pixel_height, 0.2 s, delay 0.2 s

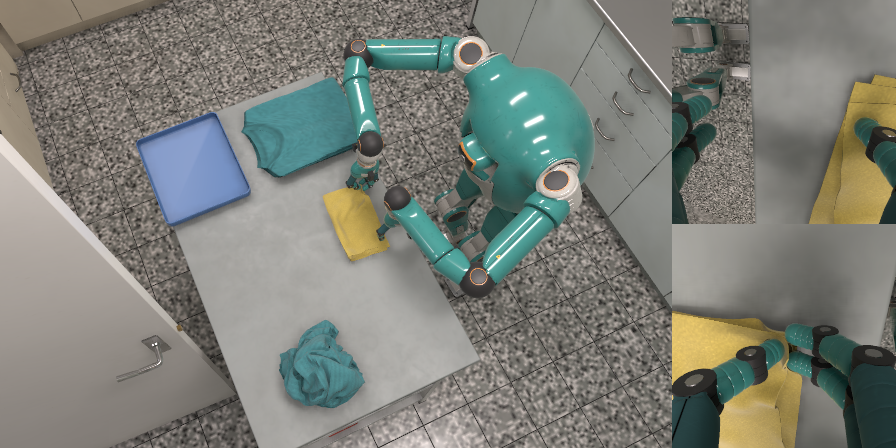R 62 1768 908, -9 99 -5, 90 10 42, 0, tips 0 -8 143, 12 9 145, -12 9 145. L 179 1767 760, 11 99 6, -90 13 -41, 105, tips 0 62 145, 12 -60 147, -12 -60 147. Base. Camera 1794, -1 92 40, 100 1 0

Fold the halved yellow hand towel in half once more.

R360181032496500510500t500506497i500495498m500495498 L399228025500500499501t500500501i500500500m500500500
